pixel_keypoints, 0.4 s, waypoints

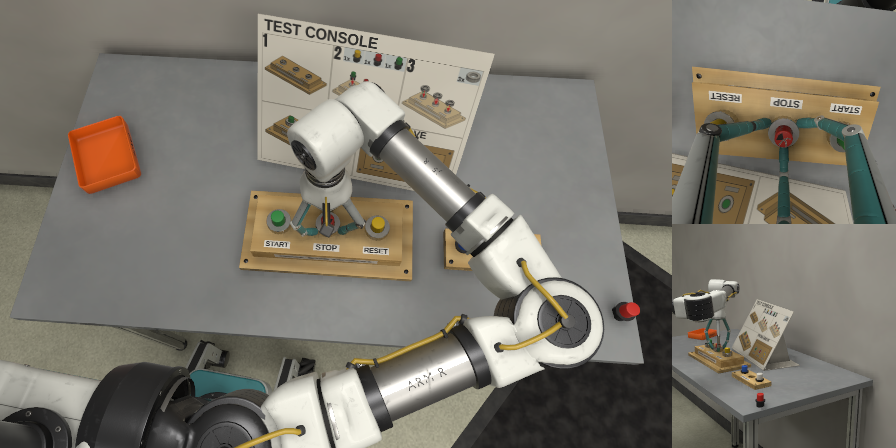R -16 -1 868, 0 38 93, -88 -44 18, 44, tips 0 -29 200, 24 14 200, -25 14 199. Base. Camera 871, 0 -38 -93

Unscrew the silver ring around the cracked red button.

R489458500502494509479501492t500536486i456473478m545474479 B500500500
